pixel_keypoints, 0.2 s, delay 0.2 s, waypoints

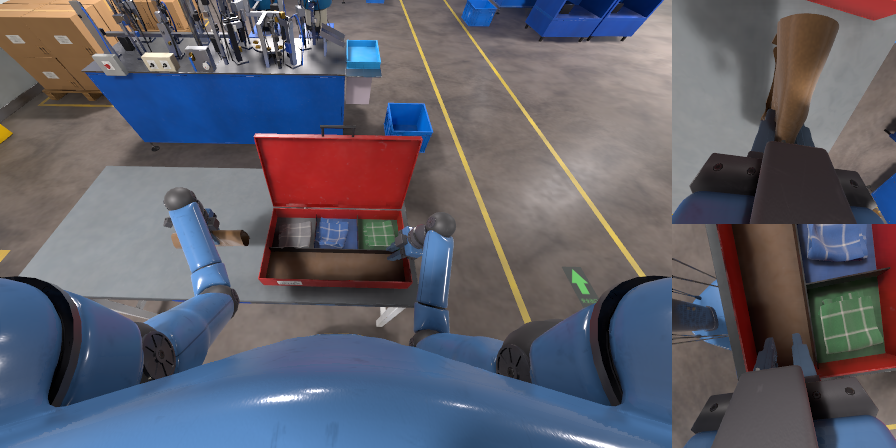R 199 105 799, -41 45 79, 3 -86 51, 25. L -444 51 829, 0 53 85, 1 85 -53, 25. Base. Head 0 58. Camera 1671, 0 -53 -85

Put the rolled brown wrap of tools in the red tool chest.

R577523499555551500554534500 L360496472376529479379516472 B500500500 E504500
